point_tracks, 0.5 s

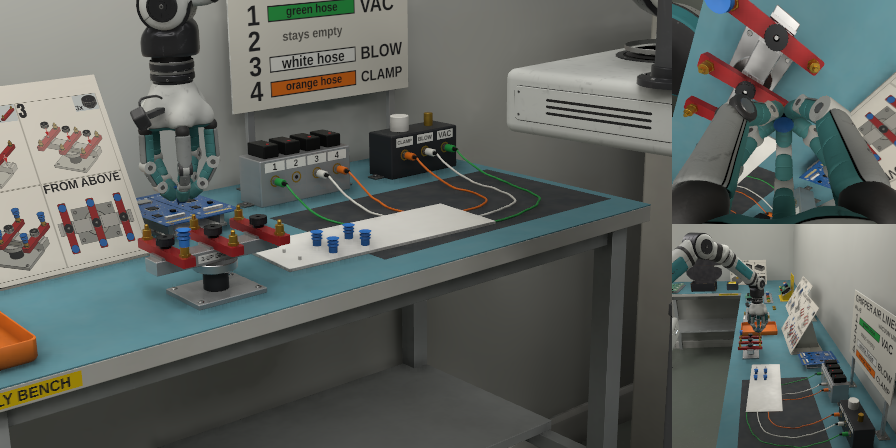R -213 -48 1539, 3 96 29, -31 -26 91, 12, tips 0 -14 146, 13 -4 146, 8 11 146, -8 11 146, -13 -5 145. Camera 1399, -3 -96 -28
0: (173.5, 101.6, 1.504)
1: (181.8, 190.7, 1.524)
2: (177.7, 185.3, 1.553)
3: (0.000, -0.014, 0.146)
4: (0.013, -0.004, 0.146)
5: (0.008, 0.011, 0.146)
6: (-0.008, 0.011, 0.146)
7: (-0.013, -0.005, 0.145)

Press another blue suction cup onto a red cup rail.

0: (137.3, 112.1, 1.480)
1: (145.0, 201.6, 1.505)
2: (142.6, 197.9, 1.523)
3: (0.000, 0.000, 0.137)
4: (-0.006, 0.001, 0.133)
5: (-0.003, -0.005, 0.134)
6: (0.004, -0.005, 0.133)
7: (0.004, 0.001, 0.133)
